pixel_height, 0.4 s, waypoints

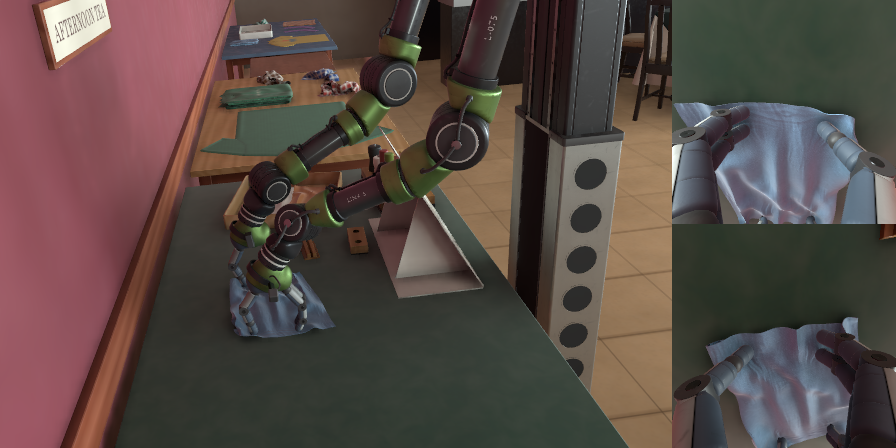R -223 721 1273, 12 99 2, 99 -12 11, 69, tips 0 -43 146, 12 43 147, -12 42 147. L -175 726 1081, 1 100 0, -99 1 -12, 75, tips 0 46 146, 12 -45 147, -12 -46 146. Base. Camera 743, -3 42 90, 100 7 0

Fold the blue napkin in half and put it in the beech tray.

R261274028500500499499t500501500i500496500m500496500 L275321022500500500494t500496500i500506500m500504500 B500500500
